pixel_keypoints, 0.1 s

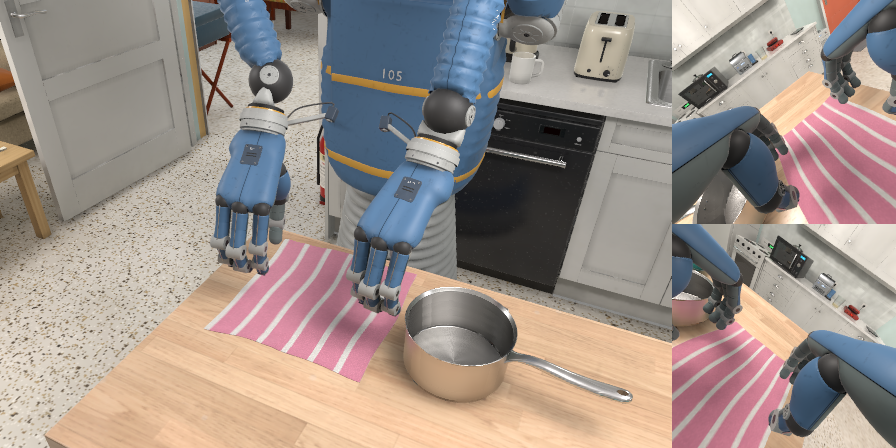R -134 46 1084, 0 82 57, -27 54 -79, 70, tips 27 27 198, 37 122 200, 7 123 200, -22 124 194. L 85 100 1006, 0 83 56, 56 -47 69, 70, tips 27 -27 198, 37 -123 200, 7 -122 200, -22 -124 194. Camera 737, 1 -82 -57

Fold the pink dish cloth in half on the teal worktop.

R426461506439519507421562503t500500500i500500500m500501500r500499500 L550507505558568506532610503t500500500i500500500m500500500r500500500
